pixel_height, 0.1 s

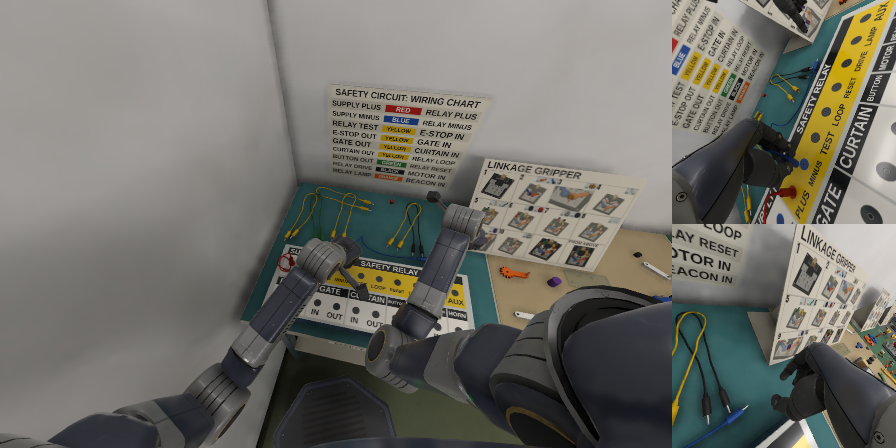R 348 603 402, -4 100 7, 88 0 48, 13, tips 14 27 125, 15 66 125, 7 44 74, -10 40 66, -22 39 59. L 22 615 338, -15 98 14, -66 0 -75, 0, tips 14 -41 124, 27 -59 127, 6 -50 124, -10 -43 56, -22 -42 51. Base. Head -11 52. Camera 707, 0 78 62, 100 0 0

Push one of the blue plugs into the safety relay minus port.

R452243105500500500501t500499500i500500500m500500500r500500499l501500500 L343264093500500500500t503485494i495514495m500505498r500500500l500500500 B500500500 E500500
